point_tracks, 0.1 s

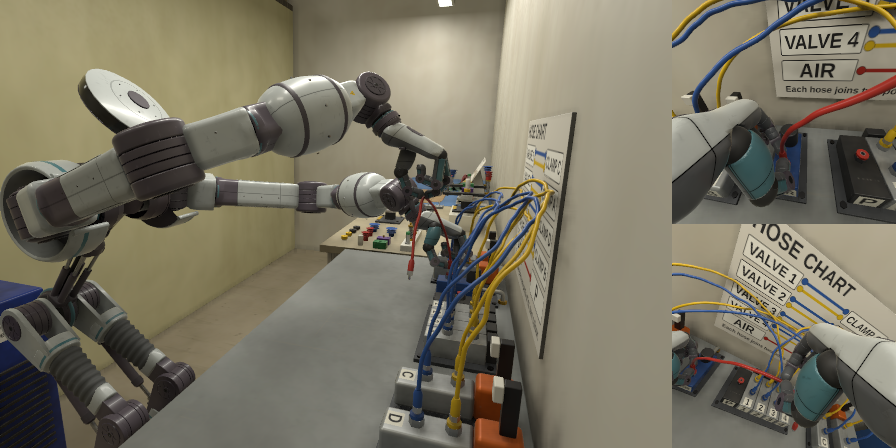R 193 -54 906, 6 98 18, 92 2 -40, 0, tips 24 47 134, 28 66 136, 9 56 79. L 304 120 1104, 5 97 -24, -99 2 -10, 0, tips 25 -43 133, 28 -70 135, 9 -56 78. Base. Camera 433, 1 -97 -22
0: (422.3, 142.1, 0.884)
1: (419.0, 198.1, 0.910)
2: (428.2, 198.0, 0.902)
3: (0.024, 0.047, 0.134)
4: (0.028, 0.066, 0.136)
5: (0.009, 0.056, 0.079)
10: (444.3, 224.4, 1.134)
11: (445.6, 268.3, 1.103)
12: (452.9, 268.1, 1.105)
13: (0.025, -0.043, 0.133)
14: (0.028, -0.070, 0.135)
15: (0.009, -0.056, 0.078)
base: (0.000, 0.000, 0.000)

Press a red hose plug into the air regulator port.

0: (423.1, 142.6, 0.884)
1: (419.6, 198.6, 0.910)
2: (428.9, 198.6, 0.902)
3: (0.025, 0.055, 0.130)
4: (0.029, 0.057, 0.131)
10: (444.4, 229.5, 1.135)
11: (445.4, 273.4, 1.106)
12: (452.7, 273.2, 1.108)
13: (0.026, -0.056, 0.127)
14: (0.030, -0.057, 0.128)
15: (0.009, -0.055, 0.079)
